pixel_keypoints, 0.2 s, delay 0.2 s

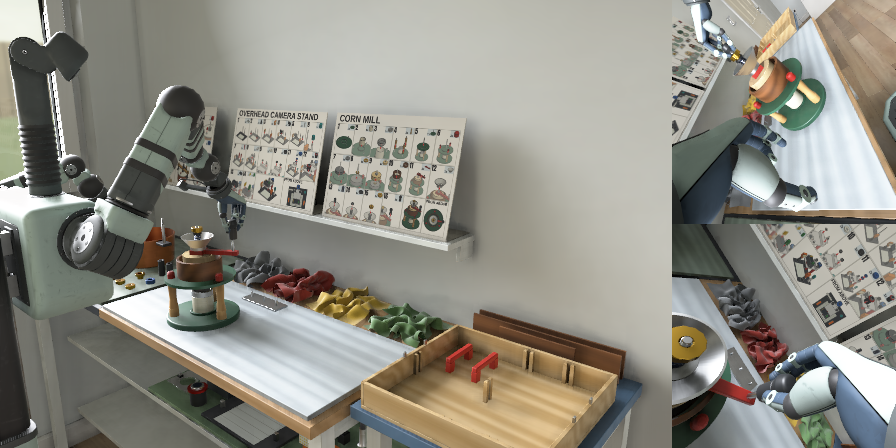R -275 9 1514, 1 97 25, 51 -22 83, 12, tips 14 26 104, 20 49 105, 5 51 104, -8 36 47. L -613 69 1656, 1 97 26, -97 -5 22, 40, tips 13 -3 104, 13 -75 106, 5 -36 62, -8 -34 55. Base. Camera 657, -1 -97 -25

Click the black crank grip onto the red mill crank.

R393437500394505503399503497t501520493i498490496m500491496r500500500 L285474500281533499297535501t500499500i500501500m500500499r500500500 B500500500
